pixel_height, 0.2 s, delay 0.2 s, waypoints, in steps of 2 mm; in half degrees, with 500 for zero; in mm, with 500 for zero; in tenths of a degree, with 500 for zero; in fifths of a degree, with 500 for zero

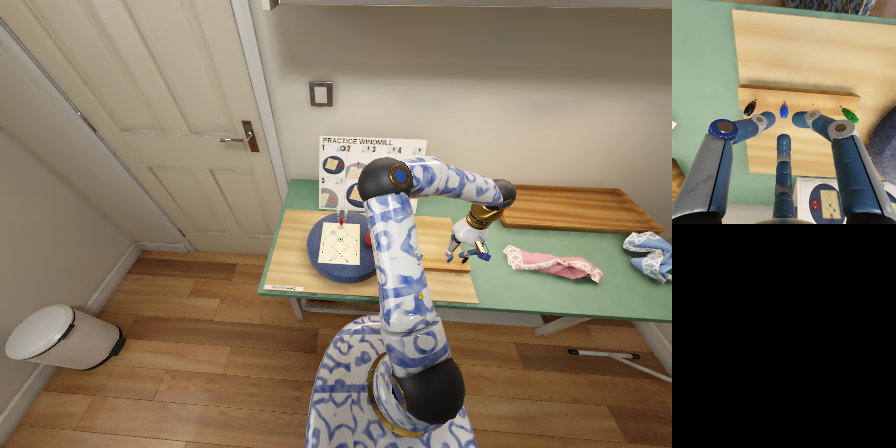R 387 627 404, 1 100 0, -87 0 49, 24, tips 0 -20 147, 17 10 146, -17 10 146. Base. Head 0 50. Camera 1540, 0 77 64, 100 0 0

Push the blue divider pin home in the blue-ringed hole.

R453253449500499500499t500500500i500500500m500501500 B500500500 E499500
